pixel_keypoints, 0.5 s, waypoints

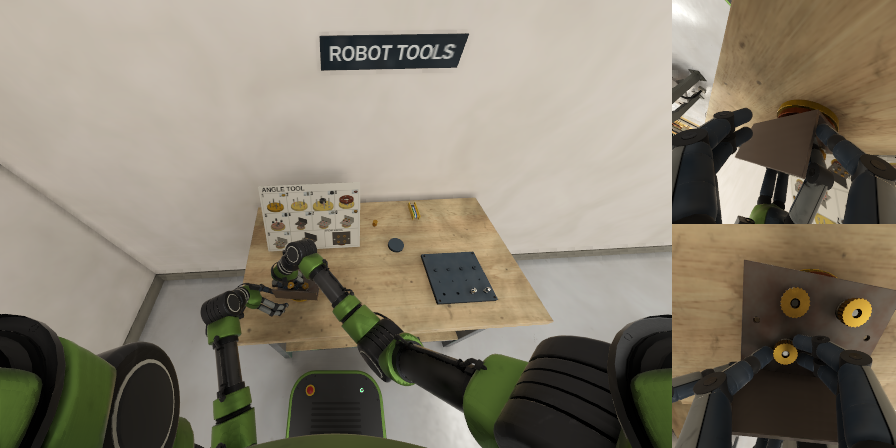R -175 234 856, 0 62 79, 98 -16 12, 22, tips 0 -20 144, 12 18 145, -12 21 147. L -209 272 805, 61 35 72, -58 -42 70, 70, tips 0 44 145, 12 -42 146, -12 -42 146. Base. Head 0 52. Camera 887, 0 -62 -78

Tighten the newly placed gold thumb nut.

R448568501450592499457587502t500501500i500496499m500500500 L412605500t500500500i500500500m500500500 B500500500 E500500
